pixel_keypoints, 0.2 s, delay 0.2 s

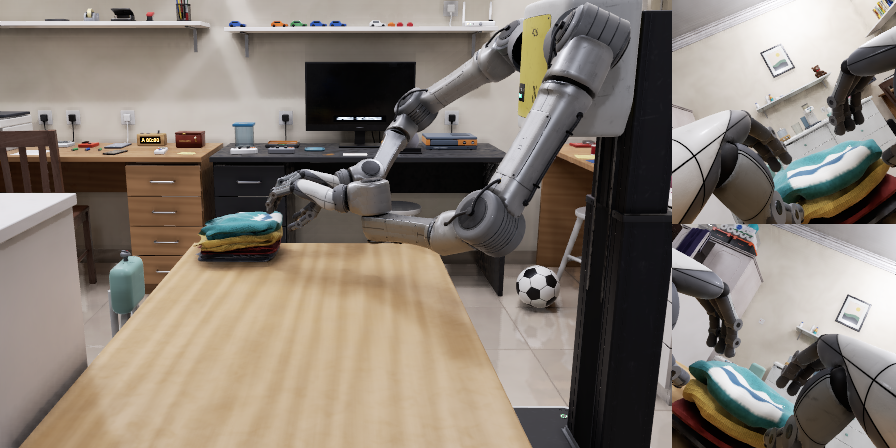R -121 -43 1679, -67 74 -9, -71 -66 -24, 47, tips 13 19 134, 25 83 136, 6 82 135, -12 83 131. L -124 -19 1571, -66 62 43, 70 71 7, 46, tips 13 -20 134, 25 -82 136, 6 -82 135, -11 -83 131. Base. Camera 1222, 0 -97 -24

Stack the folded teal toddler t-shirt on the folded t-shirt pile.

R491408495473476496450448495t499495500i500504500m500505500r500505500 L490424495470490496447459496t499505500i500496500m500496500r500496500 B500500500
